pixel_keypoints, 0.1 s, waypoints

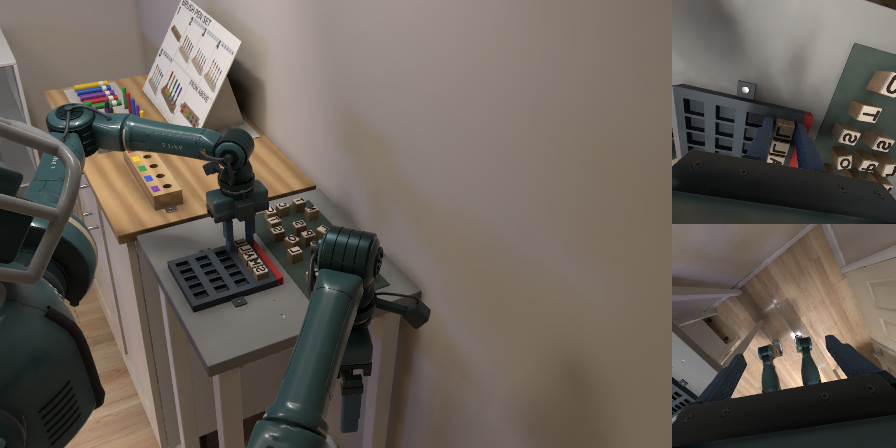R 8 208 883, -3 83 56, 14 56 -82, 110. L -192 35 1374, -3 82 56, 87 -25 42, 31. Base. Camera 837, 3 -83 -56

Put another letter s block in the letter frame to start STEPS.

R509635500 L401443497415515497392525497 B501500500
